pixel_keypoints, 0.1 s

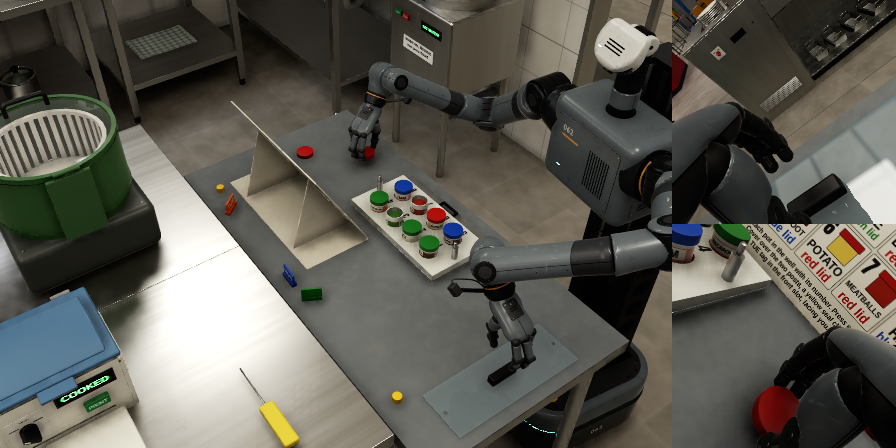R 90 -216 2147, 3 73 69, -63 55 -55, 44, tips 17 16 124, 26 76 124, 6 77 125, -14 43 57. L 357 272 1542, 2 73 68, -55 -56 62, 50, tips 16 -13 123, 27 -80 125, 6 -80 125, -13 -40 66. Base. Camera 1349, -3 -73 -68

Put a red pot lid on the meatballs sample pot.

R529322487534368486524380489t501511499i500495499m500494499r500500500 L675636500655673501679709499t500500500i500500500m500500500r500500499 B500500500
